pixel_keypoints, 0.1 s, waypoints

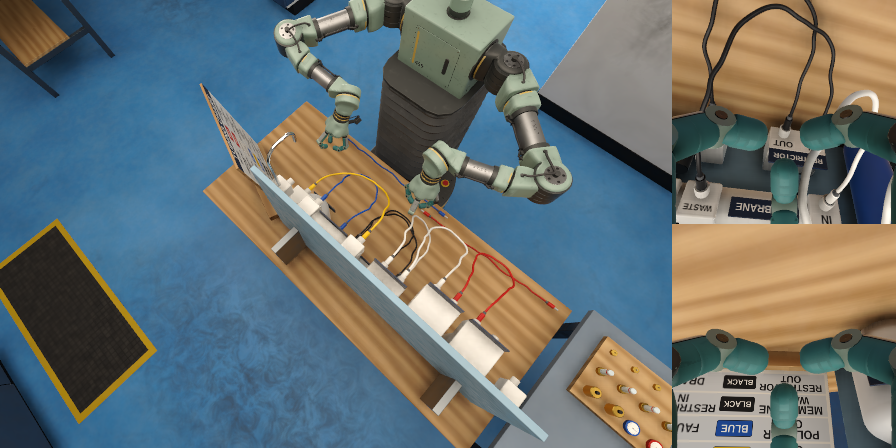R -24 -302 1299, -27 48 83, 1 87 -50, 24, tips 0 -19 132, 17 10 133, -18 10 133. L 264 -57 1127, -10 53 84, 99 6 8, 23, tips 0 20 132, 17 -10 133, -17 -9 133. Base. Camera 1301, -5 -33 -94

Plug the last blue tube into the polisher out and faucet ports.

R507343550501363552497378552t500500501i501501500m500499500 L595437582595467575583473571t500500500i500500500m499499500 B500499500
